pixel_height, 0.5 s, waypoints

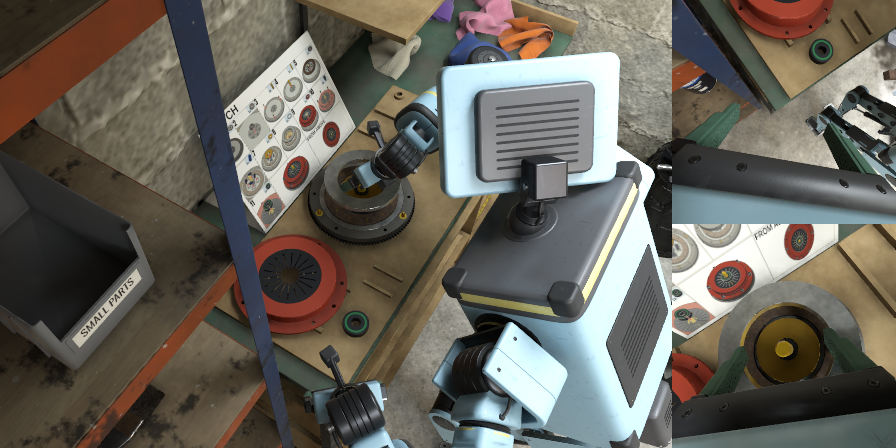R 63 1116 913, -33 84 43, 80 0 60, 99. L 10 1083 382, -9 88 47, 98 0 19, 110. Base. Camera 1237, 0 82 57, 100 0 0

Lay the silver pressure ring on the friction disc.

R362183094500500500511 L341391154499501500500 B500500500
